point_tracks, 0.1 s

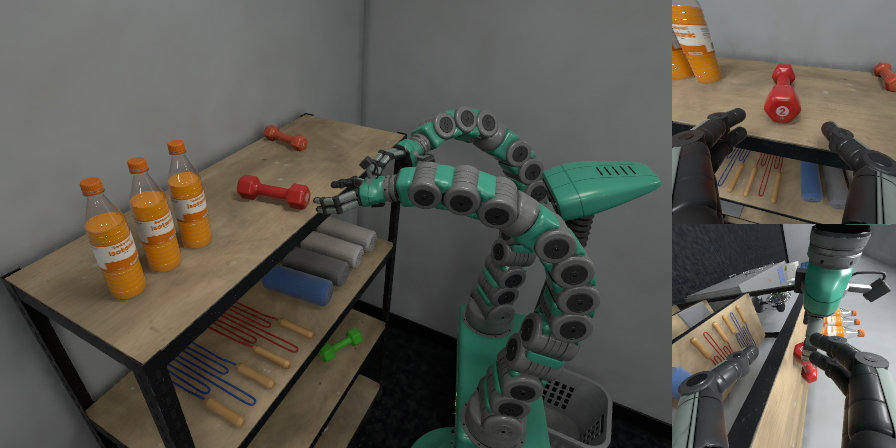R 112 -108 1083, -68 64 -35, -30 -68 -67, 56, tips 0 -37 146, 12 36 146, -12 36 146. L -17 -72 1022, -90 5 44, 35 -53 78, 84, tips 0 51 146, 12 -50 146, -12 -50 147. Camera 2061, 0 -83 -56
0: (408.1, 153.2, 1.124)
1: (382.2, 191.5, 1.108)
2: (375.3, 169.3, 1.057)
3: (0.000, -0.037, 0.146)
4: (0.012, 0.036, 0.146)
5: (-0.012, 0.036, 0.146)
10: (374.7, 189.0, 0.969)
11: (335.4, 183.5, 1.062)
12: (319.9, 203.8, 0.981)
13: (0.000, 0.051, 0.146)
14: (0.012, -0.050, 0.146)
15: (-0.012, -0.050, 0.147)

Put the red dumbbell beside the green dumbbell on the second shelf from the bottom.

0: (405.7, 146.9, 1.121)
1: (379.8, 184.2, 1.097)
2: (372.8, 160.1, 1.050)
3: (0.000, -0.036, 0.146)
10: (374.6, 189.0, 0.969)
11: (335.4, 183.5, 1.062)
12: (319.9, 203.8, 0.981)
13: (0.000, 0.051, 0.145)
